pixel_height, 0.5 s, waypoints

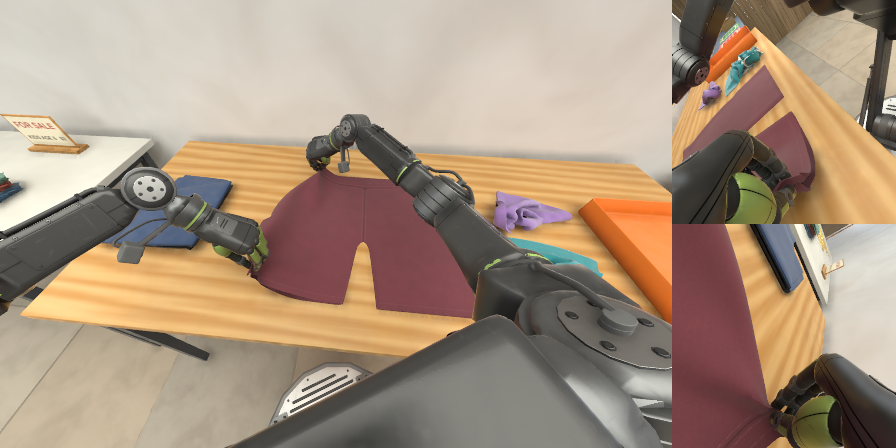R -54 466 643, 1 90 43, -99 -4 10, 0, tips 18 44 124, 21 58 127, 4 52 125, -12 47 122, -27 49 109. L -188 431 245, 2 100 0, -99 2 10, 0, tips 17 -47 120, 19 -61 126, 3 -57 124, -12 -53 122, -28 -55 110. Base. Head -22 50. Camera 530, 0 77 64, 100 0 0

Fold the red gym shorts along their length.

R320164074500500501500t499513495i499486495m500497498r500500500l500500500 L250258124501500503500t502480489i501520492m501508496r500501500l500500500 B500500500
